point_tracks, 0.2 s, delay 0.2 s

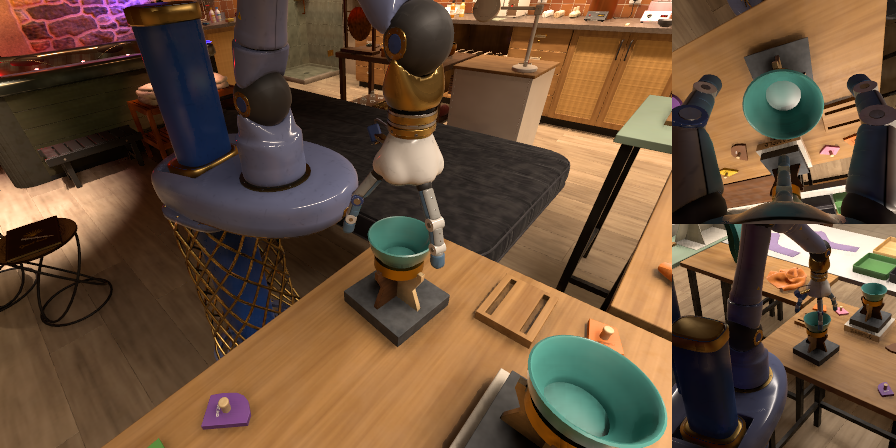R 100 4 525, 5 81 59, 99 2 -11, 142, tips 0 -81 146, 71 41 146, -71 41 146. Base. Camera 488, -5 -81 -59
0: (407.9, 151.1, 0.455)
1: (348.1, 224.3, 0.534)
2: (457.7, 226.5, 0.517)
3: (0.000, -0.081, 0.146)
4: (0.071, 0.041, 0.146)
5: (-0.071, 0.041, 0.146)
base: (0.000, 0.000, 0.000)

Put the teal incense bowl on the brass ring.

0: (407.1, 108.9, 0.428)
1: (344.1, 192.4, 0.508)
2: (459.5, 193.7, 0.490)
